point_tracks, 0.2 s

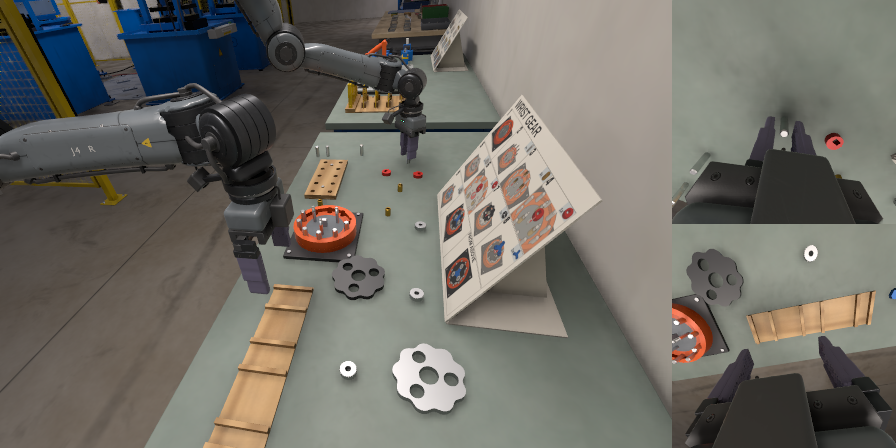R -101 57 525, 7 80 59, -18 60 -78, 94. L 227 -223 1068, 7 80 59, 39 52 -76, 27. Base. Camera 506, -7 -80 -59
0: (253.2, 193.4, 0.454)
1: (281.1, 236.6, 0.570)
2: (256.4, 287.1, 0.480)
10: (409.4, 114.0, 0.997)
11: (411.5, 154.7, 1.050)
12: (403.3, 149.3, 1.085)
base: (0.000, 0.000, 0.000)

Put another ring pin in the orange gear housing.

0: (253.2, 193.3, 0.454)
1: (281.1, 236.5, 0.569)
2: (256.5, 287.1, 0.480)
10: (409.4, 114.0, 0.997)
11: (409.1, 153.1, 1.060)
12: (405.6, 150.8, 1.075)
